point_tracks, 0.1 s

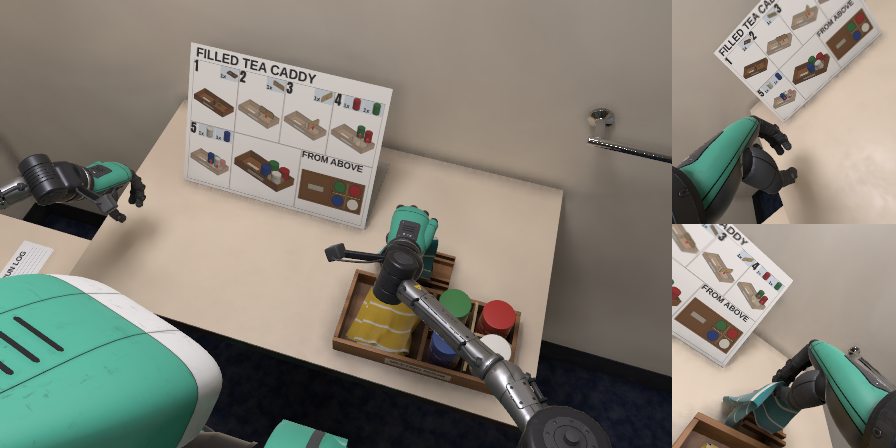R 123 22 1121, 11 23 97, 26 -94 19, 0, tips 14 36 125, 24 49 125, 6 49 126, -10 43 56, -22 42 51. L -395 -30 1169, 1 57 82, -45 74 -50, 26, tips 15 -26 125, 23 -68 126, 6 -68 125, -10 -40 66, -22 -39 60. Base. Camera 1072, 0 -57 -82
0: (401.7, 219.7, 1.005)
1: (400.9, 240.3, 1.119)
2: (403.6, 229.9, 1.123)
3: (0.014, 0.036, 0.125)
4: (0.024, 0.049, 0.125)
5: (0.006, 0.049, 0.126)
6: (-0.010, 0.043, 0.056)
7: (-0.022, 0.042, 0.051)
10: (107.3, 166.5, 1.070)
11: (119.3, 216.1, 1.157)
12: (134.5, 198.4, 1.180)
13: (0.015, -0.026, 0.125)
14: (0.023, -0.068, 0.126)
15: (0.006, -0.068, 0.125)
16: (-0.010, -0.040, 0.066)
17: (-0.022, -0.039, 0.060)
base: (0.000, 0.000, 0.000)

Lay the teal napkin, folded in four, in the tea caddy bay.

0: (397.1, 236.6, 1.000)
1: (397.2, 253.5, 1.115)
2: (399.9, 242.9, 1.119)
3: (0.016, 0.050, 0.121)
4: (0.022, 0.043, 0.123)
5: (0.006, 0.042, 0.123)
10: (107.3, 166.5, 1.070)
11: (119.3, 216.0, 1.157)
12: (134.5, 198.3, 1.180)
17: (-0.021, -0.039, 0.060)
